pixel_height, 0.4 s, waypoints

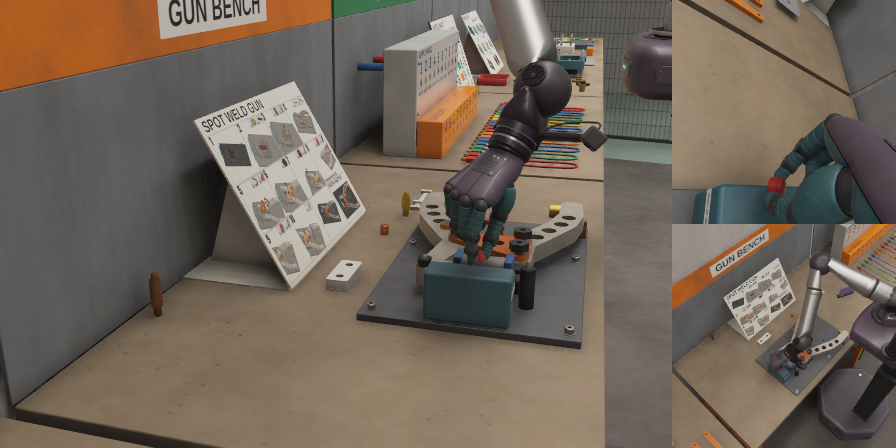R 185 369 962, -9 99 6, -72 -2 -70, 4, tips 16 33 125, 16 59 126, 7 45 63, -10 43 56, -22 42 51. Base. Camera 487, 0 32 95, 100 1 0

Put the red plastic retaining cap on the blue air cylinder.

R517234129542497542496t501514496i502487496m500500500r500500500l501500500 B500500500
